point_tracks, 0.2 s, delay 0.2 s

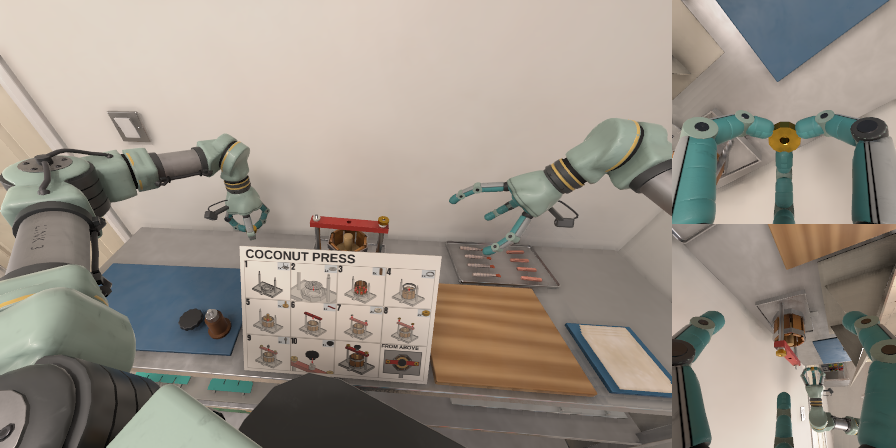R 322 -7 557, -50 48 72, -75 17 -64, 130, tips 0 -73 147, 63 36 147, -63 36 147. L -245 23 719, 0 76 65, -99 -10 12, 25, tips 0 21 132, 18 -10 132, -18 -10 132. Base. Head 26 40. Camera 640, 0 -76 -65
0: (535.7, 189.5, 0.470)
1: (489.5, 215.0, 0.605)
2: (463.8, 226.0, 0.509)
3: (0.000, -0.073, 0.147)
4: (0.063, 0.036, 0.147)
5: (-0.063, 0.036, 0.147)
10: (241.0, 196.5, 0.642)
11: (243.8, 229.9, 0.722)
12: (258.4, 231.6, 0.717)
13: (0.000, 0.021, 0.132)
14: (0.018, -0.010, 0.132)
15: (-0.018, -0.010, 0.132)
base: (0.000, 0.000, 0.000)
head: (0.451, 0.700)

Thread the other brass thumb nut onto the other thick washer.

0: (535.8, 189.4, 0.470)
1: (489.4, 215.0, 0.604)
2: (463.9, 225.9, 0.509)
3: (0.000, -0.073, 0.146)
5: (-0.063, 0.037, 0.147)
10: (281.3, 177.8, 0.620)
11: (282.3, 216.7, 0.693)
12: (292.5, 213.7, 0.703)
13: (0.000, 0.016, 0.130)
14: (0.008, -0.005, 0.127)
15: (-0.009, -0.005, 0.127)
